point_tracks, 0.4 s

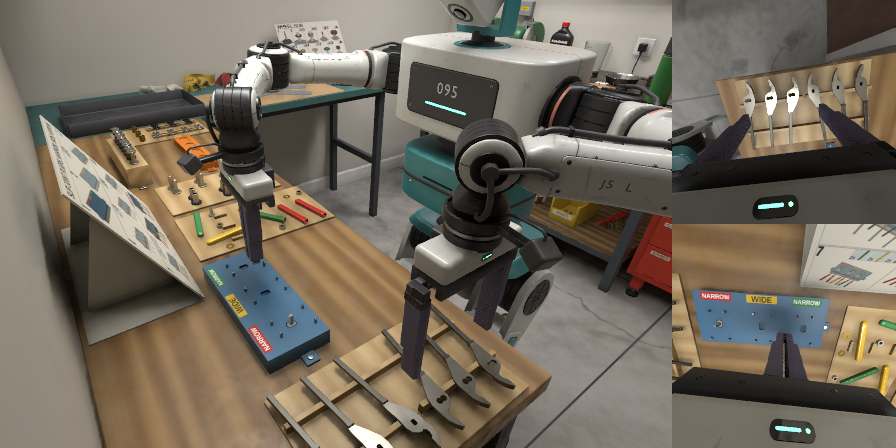R -147 50 742, 0 85 53, -51 -46 73, 4. L 149 153 540, 0 85 53, -82 31 -49, 128. Base. Camera 521, 1 -85 -53
0: (245.9, 191.4, 0.678)
1: (255.9, 254.0, 0.733)
2: (251.0, 247.3, 0.750)
10: (463.6, 267.2, 0.476)
11: (407.4, 366.6, 0.503)
12: (484.7, 316.3, 0.576)
base: (0.000, 0.000, 0.000)

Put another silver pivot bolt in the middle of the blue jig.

0: (255.8, 219.6, 0.654)
1: (264.8, 281.5, 0.710)
2: (259.6, 275.4, 0.724)
10: (463.6, 267.5, 0.476)
11: (407.3, 366.8, 0.504)
12: (484.5, 316.4, 0.576)
